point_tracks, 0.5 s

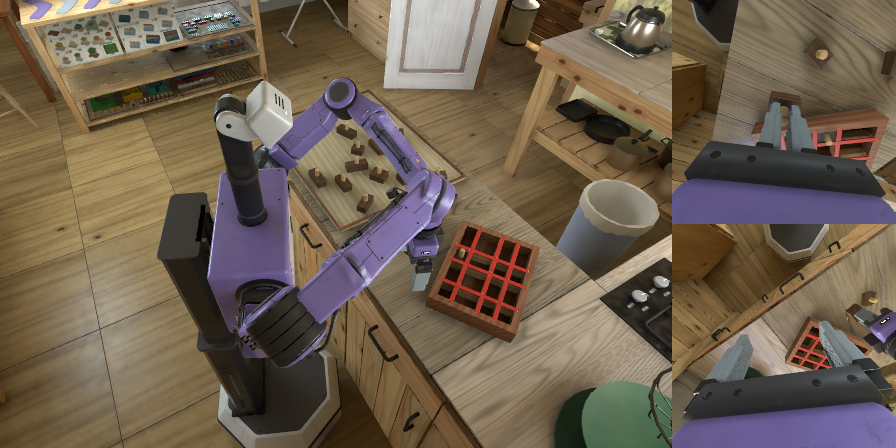R 164 89 893, 0 66 75, -10 -75 66, 94. L 219 42 1180, -1 65 76, 73 -51 45, 14. Base. Camera 1067, 0 -66 -75
0: (419.8, 228.0, 0.803)
1: (417.5, 287.0, 0.855)
2: (405.9, 243.6, 0.930)
10: (419.3, 209.2, 1.089)
11: (416.2, 234.8, 1.188)
12: (408.6, 241.1, 1.173)
base: (0.000, 0.000, 0.000)

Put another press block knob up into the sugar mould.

0: (419.9, 228.2, 0.803)
1: (417.6, 287.1, 0.855)
2: (405.9, 243.8, 0.930)
10: (457.8, 240.5, 1.034)
11: (449.6, 264.5, 1.132)
12: (446.1, 272.2, 1.116)
